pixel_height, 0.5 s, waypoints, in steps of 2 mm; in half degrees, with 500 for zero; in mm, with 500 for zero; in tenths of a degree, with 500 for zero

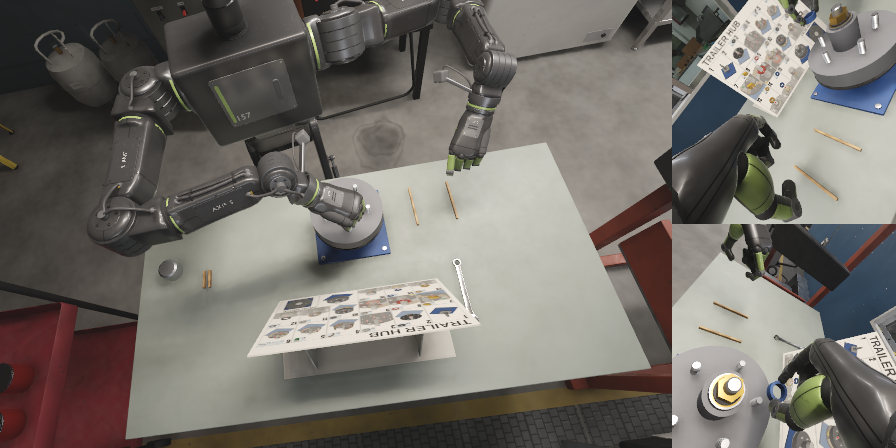R -51 707 326, 4 100 1, 98 -4 -17, 13, tips 15 26 124, 16 63 125, 7 45 63, -10 43 55, -22 42 51. L 209 745 477, 1 100 0, 39 0 92, 27, tips 16 -18 107, 16 -76 108, 7 -43 74, -10 -40 66, -21 -39 60. Base. Camera 1761, -10 91 40, 99 11 0

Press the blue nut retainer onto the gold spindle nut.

R340186541502523500487t502516496i502484495r500500500l501500500 L453161507500500500501t500500500i500500500m500500499r500500500l500500500 B500500499
